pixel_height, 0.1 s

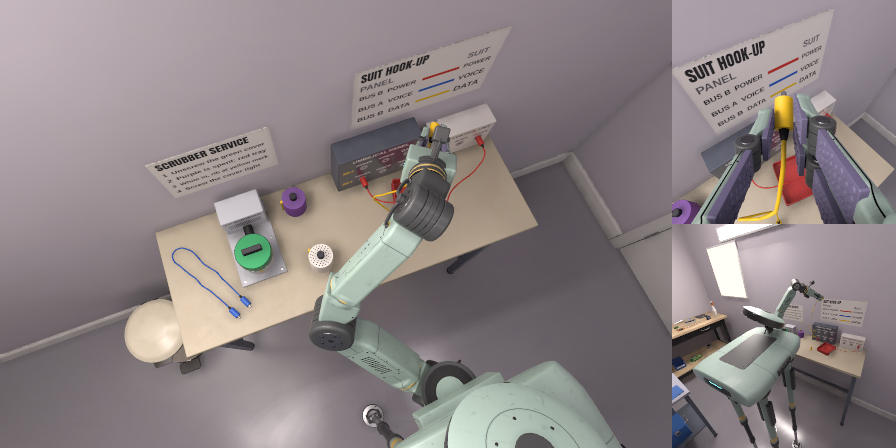R 192 730 418, 23 52 82, 96 0 -27, 17. Base. Camera 1268, 0 95 31, 100 0 0

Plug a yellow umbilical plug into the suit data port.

R447143490493492501484 B500500500
